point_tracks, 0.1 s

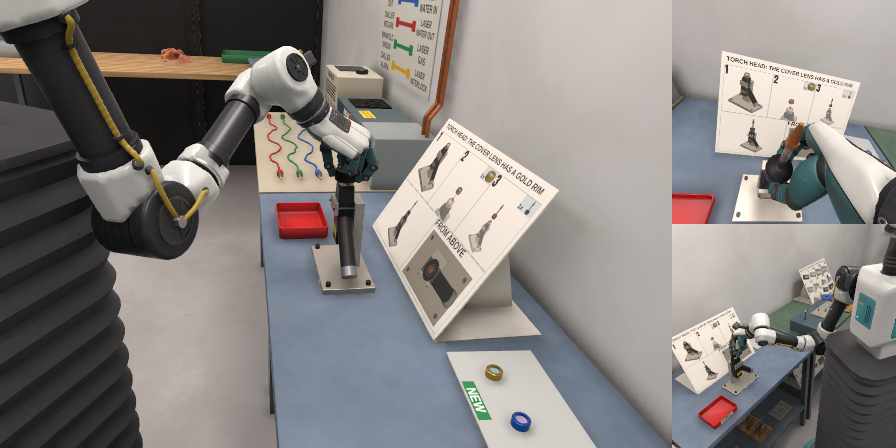R 21 -96 898, 0 67 74, 99 12 -11, 34, tips 15 20 124, 23 70 125, 6 68 125, -10 40 62, -21 40 55. Base. Camera 507, 6 -90 -43
0: (348.2, 116.2, 0.809)
1: (332.0, 169.1, 0.900)
2: (361.2, 172.4, 0.895)
3: (0.015, 0.020, 0.124)
4: (0.023, 0.070, 0.125)
5: (0.006, 0.068, 0.125)
6: (-0.010, 0.040, 0.062)
7: (-0.021, 0.040, 0.055)
base: (0.000, 0.000, 0.000)

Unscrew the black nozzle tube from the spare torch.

0: (360.9, 116.4, 0.811)
1: (337.7, 170.7, 0.893)
2: (358.1, 170.1, 0.903)
3: (0.017, 0.046, 0.117)
4: (0.022, 0.059, 0.123)
5: (0.006, 0.059, 0.121)
6: (-0.010, 0.040, 0.059)
7: (-0.021, 0.041, 0.053)
